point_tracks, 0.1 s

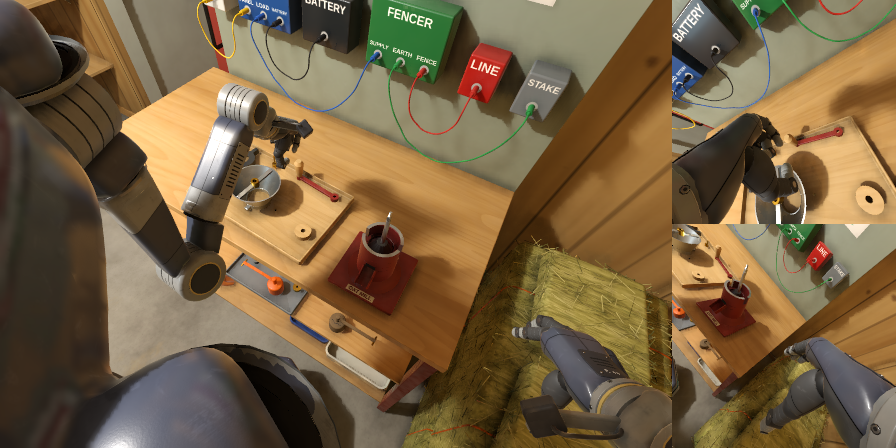R 260 204 447, -5 59 81, 21 -79 58, 96, tips 15 -12 123, 21 106 124, 4 106 125, -13 107 122, -28 104 102. L -110 -158 799, -2 60 80, -34 75 -57, 16, tips 17 -25 106, 17 -69 108, 6 -43 74, -10 -40 66, -21 -39 60. Base. Camera 732, 5 -59 -81
0: (586.2, 349.1, 0.350)
1: (533.4, 422.7, 0.413)
2: (522.1, 331.8, 0.480)
3: (0.015, -0.012, 0.123)
4: (0.021, 0.106, 0.124)
5: (0.004, 0.106, 0.125)
6: (-0.013, 0.107, 0.122)
7: (-0.028, 0.104, 0.102)
10: (284.1, 114.6, 0.703)
11: (286.1, 162.4, 0.788)
12: (292.4, 152.9, 0.809)
13: (0.017, -0.025, 0.106)
14: (0.017, -0.069, 0.108)
15: (0.006, -0.043, 0.074)
16: (-0.010, -0.040, 0.066)
17: (-0.021, -0.039, 0.060)
base: (0.000, 0.000, 0.000)

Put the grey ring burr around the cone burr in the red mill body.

0: (586.3, 349.0, 0.350)
1: (533.5, 422.7, 0.413)
2: (522.2, 331.8, 0.480)
10: (269.4, 110.7, 0.735)
11: (272.9, 156.9, 0.820)
12: (278.7, 147.8, 0.841)
13: (0.017, -0.024, 0.106)
14: (0.017, -0.069, 0.107)
16: (-0.010, -0.040, 0.065)
